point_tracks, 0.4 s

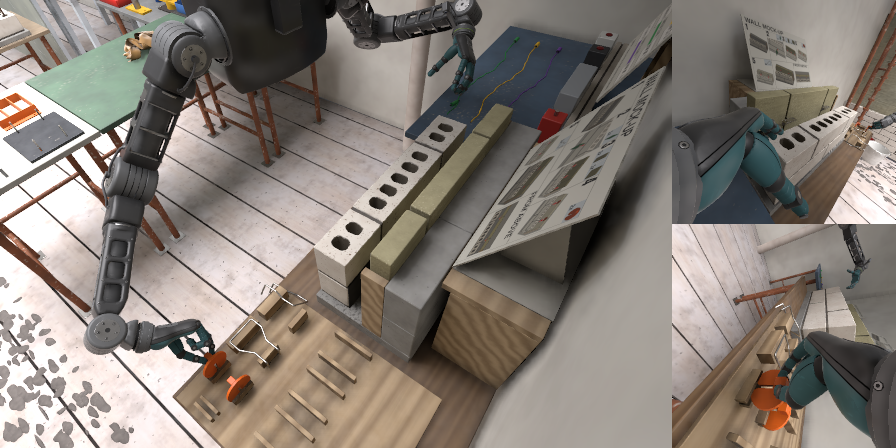R -301 309 894, 57 77 29, 62 -63 47, 1, tips 16 36 123, 19 59 124, 7 45 63, -10 43 56. L 318 -427 1134, -56 75 34, -44 -62 65, 96, tips 15 12 123, 21 -106 124, 4 -106 125, -13 -107 122. Base. Camera 1672, -6 -63 -78
0: (170.5, 319.4, 0.859)
1: (202.7, 358.6, 0.889)
2: (209.6, 351.6, 0.899)
3: (0.016, 0.036, 0.123)
4: (0.019, 0.059, 0.124)
5: (0.007, 0.045, 0.063)
6: (-0.010, 0.043, 0.056)
10: (469.9, 42.0, 1.093)
11: (430.5, 71.9, 1.172)
12: (454.8, 86.6, 1.096)
13: (0.015, 0.012, 0.123)
14: (0.021, -0.106, 0.124)
15: (0.004, -0.106, 0.125)
16: (-0.013, -0.107, 0.122)
base: (0.000, 0.000, 0.000)

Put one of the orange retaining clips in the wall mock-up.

0: (171.6, 296.7, 0.814)
1: (206.3, 338.6, 0.842)
2: (213.2, 331.6, 0.852)
3: (0.018, 0.058, 0.114)
4: (0.020, 0.037, 0.114)
5: (0.007, 0.044, 0.064)
6: (-0.010, 0.042, 0.056)
10: (469.7, 42.3, 1.094)
11: (430.3, 72.1, 1.172)
12: (454.6, 86.9, 1.097)
